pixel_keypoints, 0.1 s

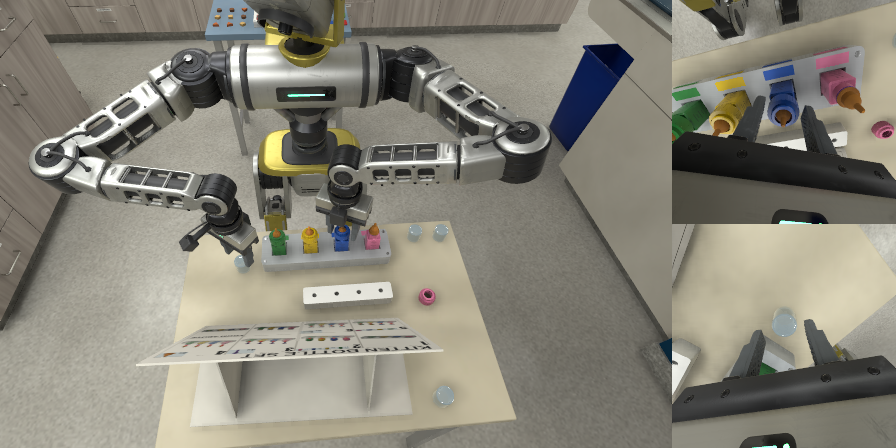R -222 70 828, -2 60 80, -83 -45 32, 50. L 15 16 832, -2 59 81, 94 30 -20, 46. Base. Camera 1614, 2 -59 -81

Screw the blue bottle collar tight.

R391498500 L507458500520506512491512488 B500500500
